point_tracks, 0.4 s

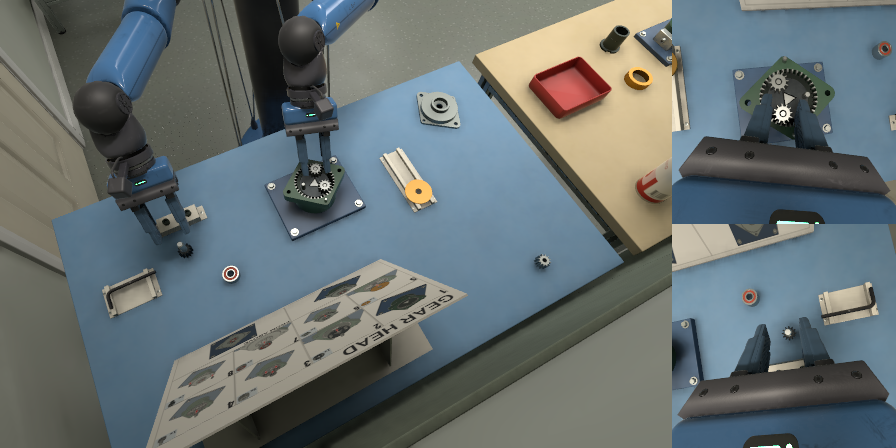R -292 11 714, 22 81 54, -91 37 -19, 40. L -39 -112 783, 8 85 52, -98 16 -11, 32. Base. Camera 763, 3 -40 -92
0: (136.4, 169.3, 0.648)
1: (185.9, 223.0, 0.719)
2: (152.6, 235.7, 0.708)
10: (307.6, 103.1, 0.720)
11: (301.5, 167.2, 0.780)
12: (327.8, 163.4, 0.786)
base: (0.000, 0.000, 0.000)

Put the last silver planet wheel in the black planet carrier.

10: (330.6, 101.3, 0.691)
11: (321.2, 169.0, 0.750)
12: (354.7, 162.5, 0.758)
